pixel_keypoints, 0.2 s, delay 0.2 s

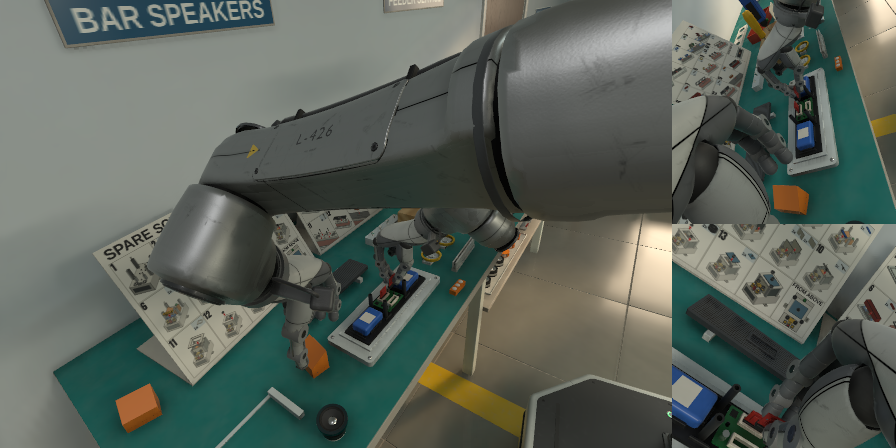R 116 108 740, 4 84 54, -78 -32 54, 0, tips 17 40 134, 26 56 135, 6 58 135, -11 47 60. L -26 143 463, 11 86 49, -30 50 -81, 66, tips 12 -10 134, 26 -92 135, 7 -92 135, -11 -44 71. Base. Camera 565, -11 -87 -49

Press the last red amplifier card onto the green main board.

R557514510557586510551582506t498505498i499498499m500498499r500499502 L465550501466703496491625504t500500500i500500500m500500500r500500500 B500500500
